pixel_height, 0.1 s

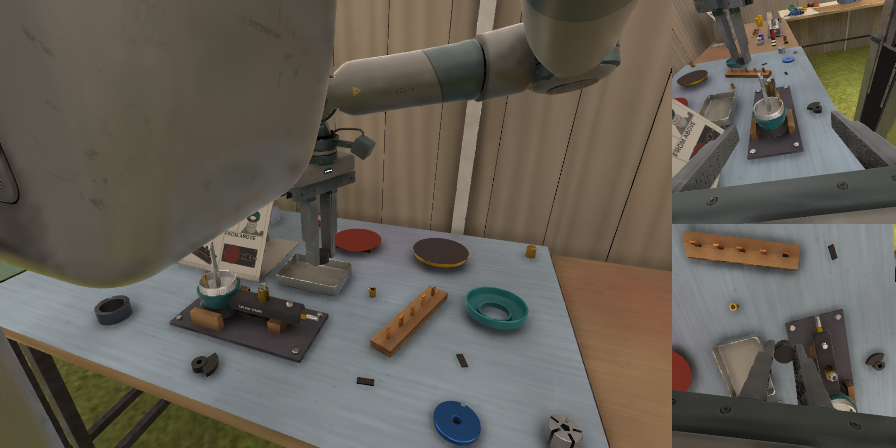R -33 303 535, 0 100 -1, -69 -1 -72, 26. L -349 302 554, 84 41 -35, -39 0 -92, 128. Base. Camera 431, -1 42 91, 100 2 0

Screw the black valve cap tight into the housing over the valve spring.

R281259130500478500495 L143250129 B500500500
